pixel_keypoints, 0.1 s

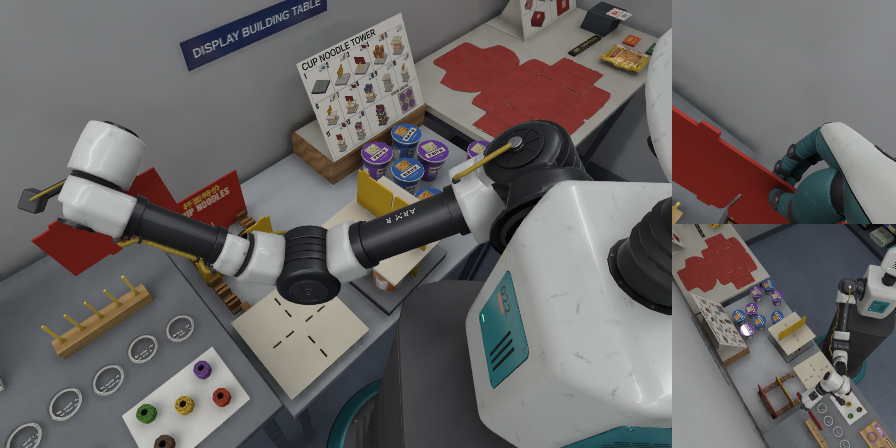R -388 -47 703, -9 51 86, -70 -64 30, 0, tips 15 39 124, 23 53 125, 7 53 124, -10 43 56, -22 42 51. Base. Camera 975, 0 -60 -80

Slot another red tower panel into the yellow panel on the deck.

R246392501t501516494i499493497m499495498r500500500l501499501 B496498500
